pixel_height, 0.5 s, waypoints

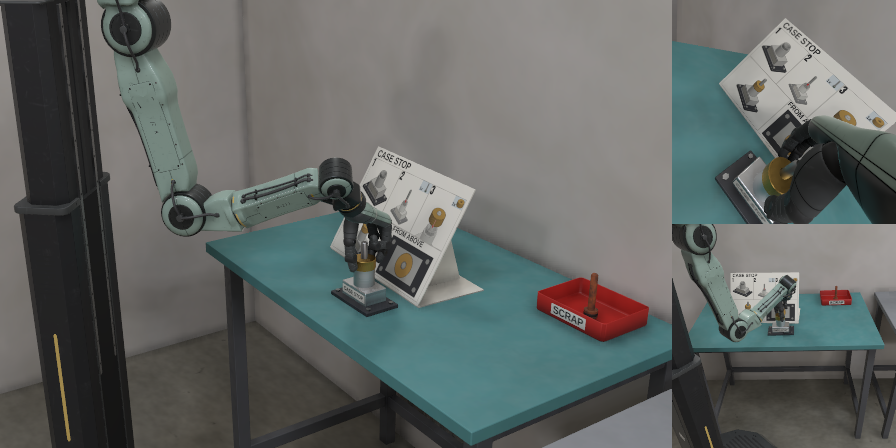R 61 799 1886, 0 100 0, 65 0 76, 59, tips 19 16 148, 30 94 150, 8 95 150, -13 49 80. Base. Camera 907, 0 35 94, 100 1 0

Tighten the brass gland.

R363257109500500500499t500500500i500500500m500500500r500500500 B500500500
